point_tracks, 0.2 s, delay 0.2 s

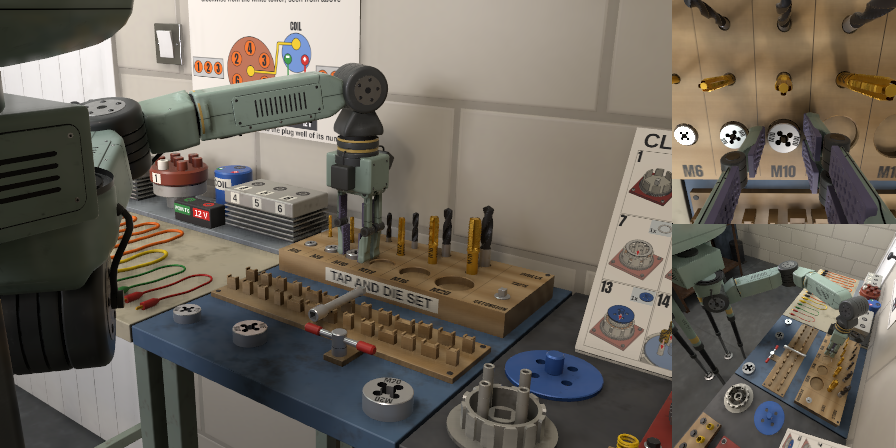R 32 33 1097, -1 95 30, 79 19 -58, 35. Base. Camera 416, 1 -95 -30
0: (356.5, 169.9, 1.061)
1: (341.4, 240.6, 1.113)
2: (369.6, 247.9, 1.081)
base: (0.000, 0.000, 0.000)

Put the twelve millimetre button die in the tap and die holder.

0: (351.6, 159.2, 1.050)
1: (336.6, 231.1, 1.103)
2: (365.0, 238.1, 1.071)
